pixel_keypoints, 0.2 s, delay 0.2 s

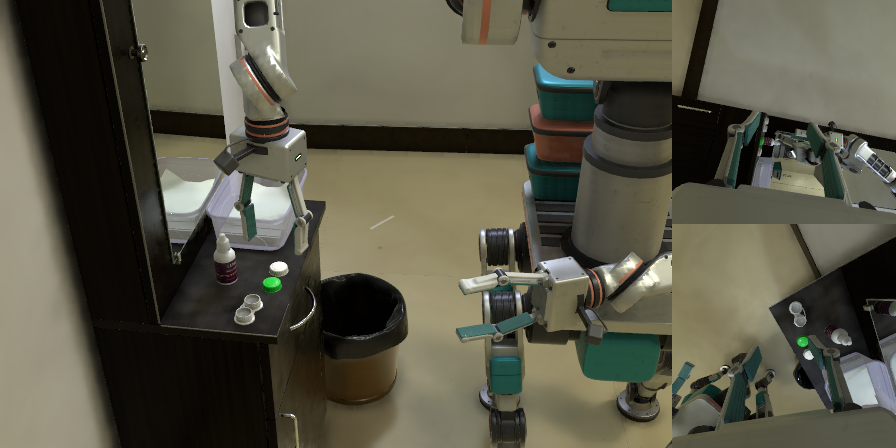R -96 18 1308, 2 84 54, -89 -23 39, 80. L 204 132 1278, -97 15 -18, -3 -84 -54, 80. Camera 864, -3 -84 -54

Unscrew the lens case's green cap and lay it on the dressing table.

R441410495473522495418501495 L708604500638584500633661500
